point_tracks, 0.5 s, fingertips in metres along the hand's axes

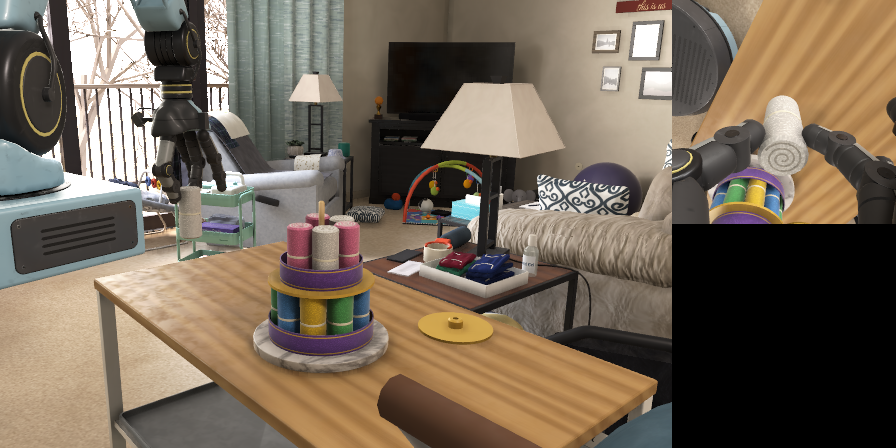R -304 -69 1224, 1 97 23, 35 -22 91, 31, tips 0 -29 176, 30 95 176, 0 26 178, -30 95 176. Camera 473, 1 -97 -24
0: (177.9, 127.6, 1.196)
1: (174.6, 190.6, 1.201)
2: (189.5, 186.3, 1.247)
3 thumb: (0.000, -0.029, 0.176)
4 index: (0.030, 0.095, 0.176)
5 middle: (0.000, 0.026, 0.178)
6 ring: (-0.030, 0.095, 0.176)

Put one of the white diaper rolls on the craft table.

0: (145.2, 136.6, 1.271)
1: (144.9, 195.4, 1.282)
2: (155.7, 192.2, 1.315)
3 thumb: (0.000, -0.021, 0.174)
4 index: (0.030, 0.095, 0.177)
5 middle: (0.000, 0.011, 0.173)
